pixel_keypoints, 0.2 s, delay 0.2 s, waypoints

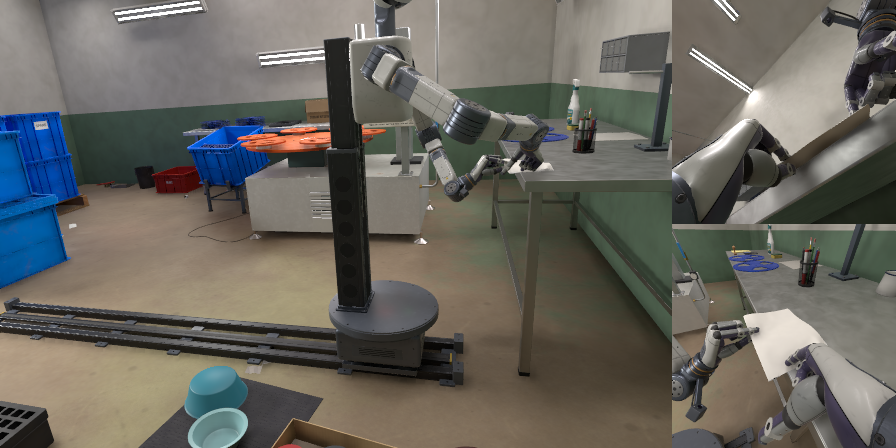R 626 -189 1534, -28 67 69, 84 -18 52, 68, tips 15 -12 123, 16 99 125, 6 44 74, -10 40 67, -21 39 60. L 662 -230 1690, 98 -2 -18, 8 95 31, 0, tips 16 -38 126, 19 -51 126, 6 -44 65, -10 -40 58, -21 -40 53. Base. Camera 1146, -7 -95 -30

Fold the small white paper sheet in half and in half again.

R696379501668422502682419499t499501501i499493501m500501501r500500499l500500500 L637411499669413500669405498t500482493i500514494m500499498r500500500l500499498 B500500500
